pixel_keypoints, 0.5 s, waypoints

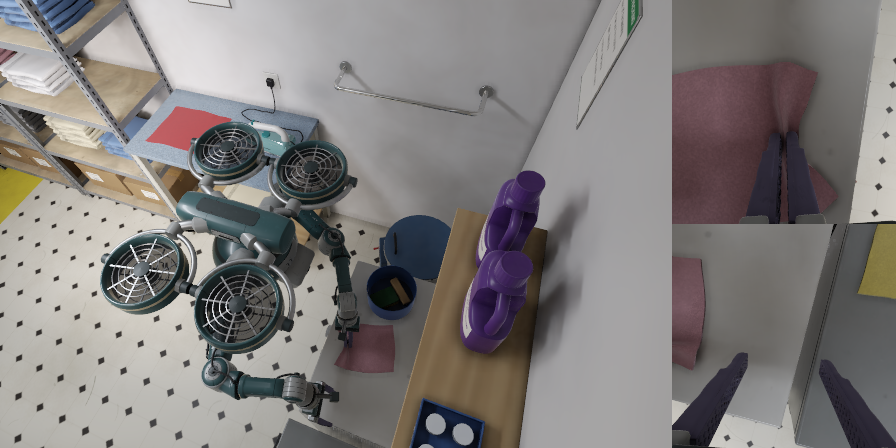R -15 558 1214, 41 55 73, -19 83 -52, 76. L 43 427 1431, 4 78 62, -99 -5 12, 5. Camera 1449, -8 -54 -84

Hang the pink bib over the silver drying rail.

R477759500497748501491799501 L510642484512673484516673484
